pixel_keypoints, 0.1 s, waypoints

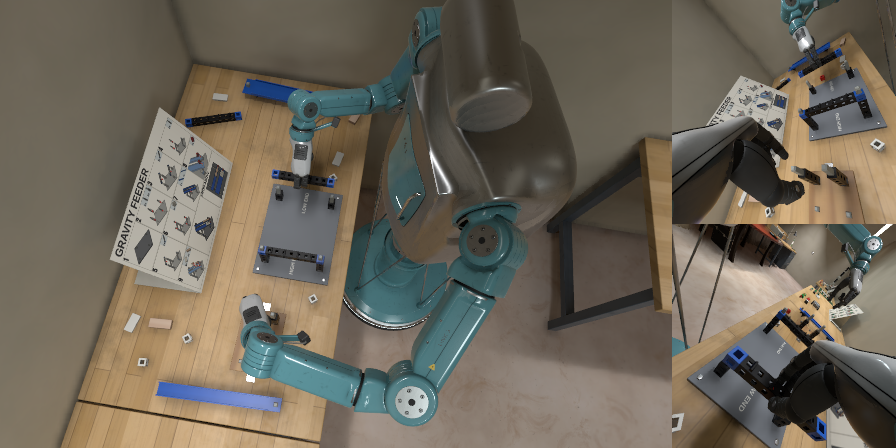R -91 -132 1285, -5 35 93, -16 92 -36, 15, tips 15 32 124, 20 62 125, 4 62 125. L -179 218 1057, -5 36 93, 44 85 -30, 23, tips 15 -20 124, 15 -73 126, 7 -44 74. Base. Camera 1282, 5 -36 -93

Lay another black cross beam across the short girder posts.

R467405500468430498467441501t501513496i500491497m500496498 L417622501428650500420622502t500500500i500500500m500500500 B500500500
